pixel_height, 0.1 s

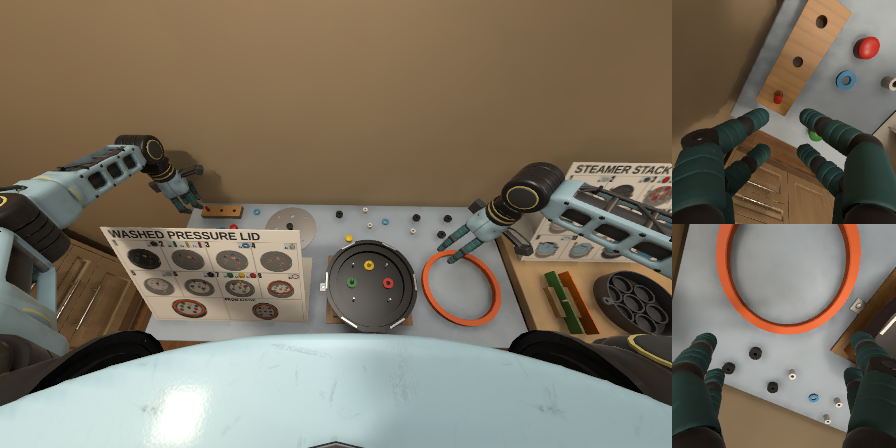R 335 523 244, 0 100 0, -88 0 -48, 112, tips 19 -66 131, 19 66 131, -19 66 131, -19 -66 131. L -460 593 412, 0 100 0, 48 0 -87, 25, tips 19 21 131, 19 -20 131, -19 -21 131, -19 20 131. Base. Head 0 60. Camera 678, 0 87 49, 100 0 0

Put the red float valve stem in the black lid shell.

R466241155t500500500i500500500m500500500r500500500 L194204073500499500499t500500500i500500500m500499500r500501500 B500500500
